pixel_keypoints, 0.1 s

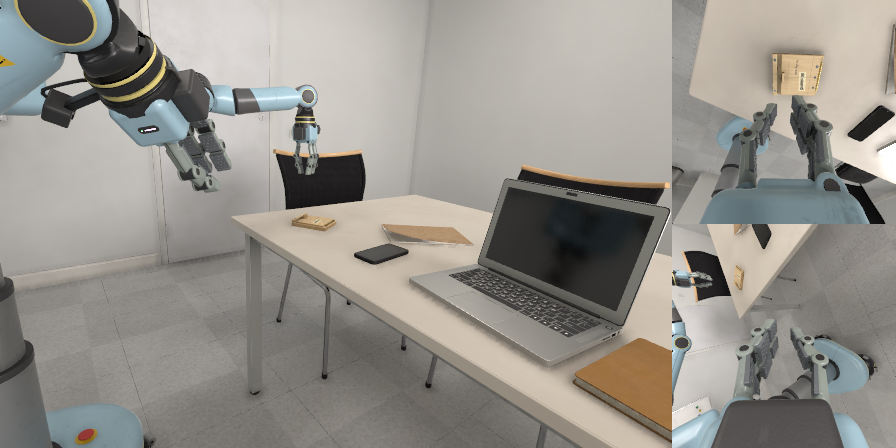R -155 -61 452, 15 45 88, 9 88 -47, 18. L -100 -172 1184, -1 96 27, 93 11 -36, 20. Camera 341, 5 -96 -27

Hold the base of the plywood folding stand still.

R319319500 L468364500474421500463420500
